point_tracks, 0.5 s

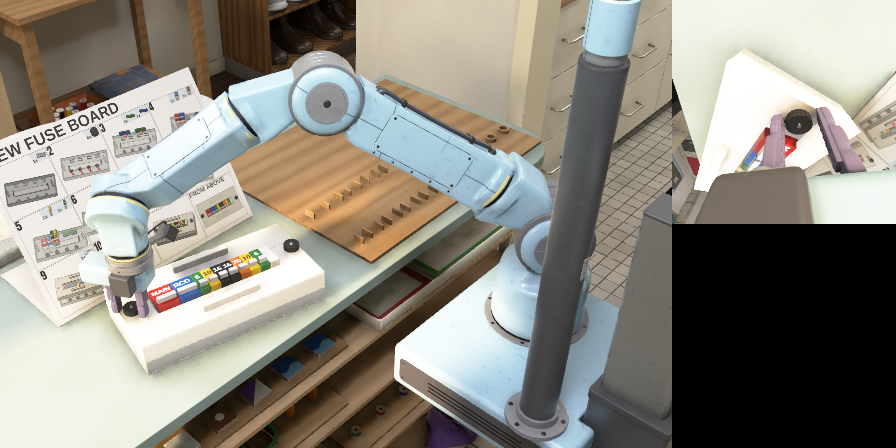R -301 130 1302, 1 80 59, -97 -13 20, 33. Base. Camera 948, -1 -81 -59
0: (126.5, 245.7, 1.231)
1: (154.8, 310.0, 1.297)
2: (122.9, 304.7, 1.307)
base: (0.000, 0.000, 0.000)

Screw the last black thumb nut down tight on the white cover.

0: (125.8, 243.1, 1.236)
1: (144.7, 304.2, 1.308)
2: (131.5, 305.4, 1.306)
